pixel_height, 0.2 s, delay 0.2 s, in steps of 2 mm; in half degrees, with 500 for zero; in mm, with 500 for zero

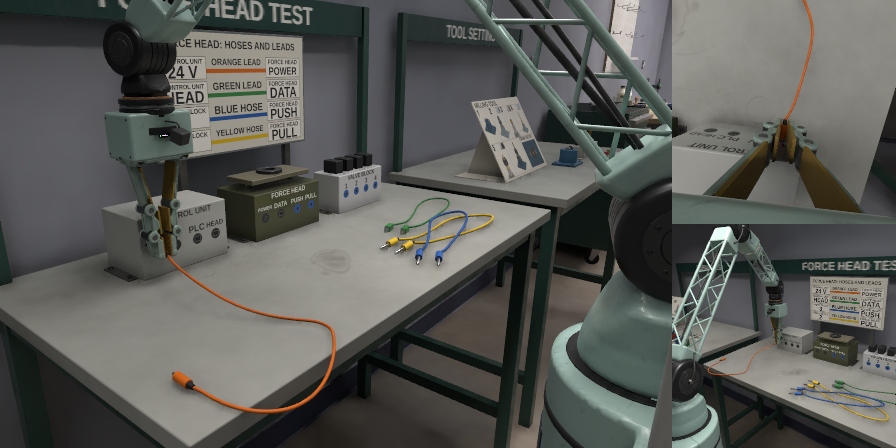R -318 313 892, 1 100 0, -63 0 -78, 11. Camera 1234, 0 29 96, 100 0 0

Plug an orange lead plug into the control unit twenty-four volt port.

R158242461501500501489
